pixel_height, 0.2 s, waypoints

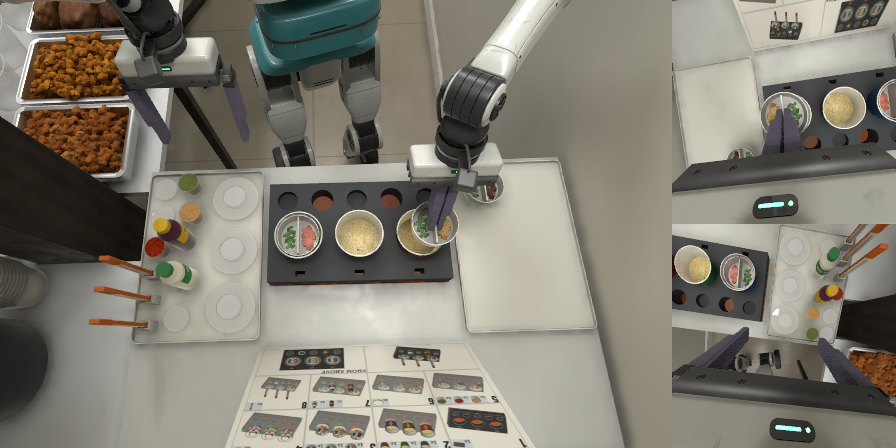R -239 569 342, 1 98 -20, -100 0 -3, 128. L 168 649 204, 1 94 -34, -100 0 -2, 2. Camera 807, -2 96 30, 100 2 0

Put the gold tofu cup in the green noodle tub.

R203132238 L405220167500500500498
